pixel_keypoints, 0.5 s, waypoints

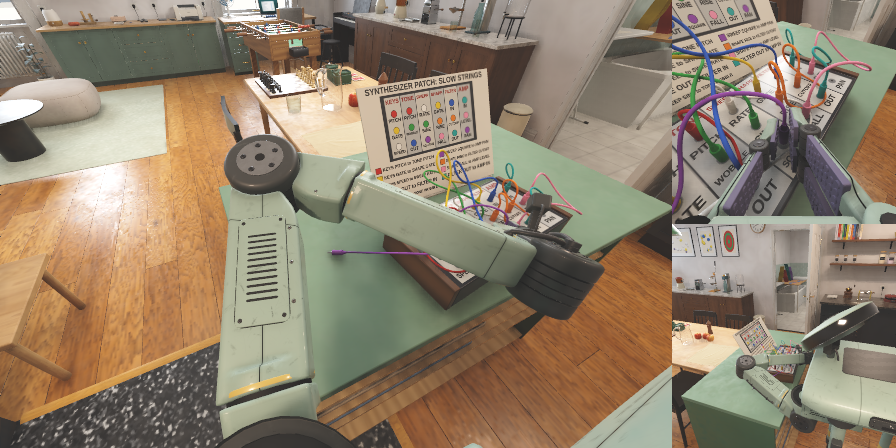R 324 15 532, 35 -18 92, 92 27 -29, 11. Base. Head -26 43. Camera 469, 0 -73 -68

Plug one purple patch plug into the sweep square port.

R688505501659509506670512512 B500500500
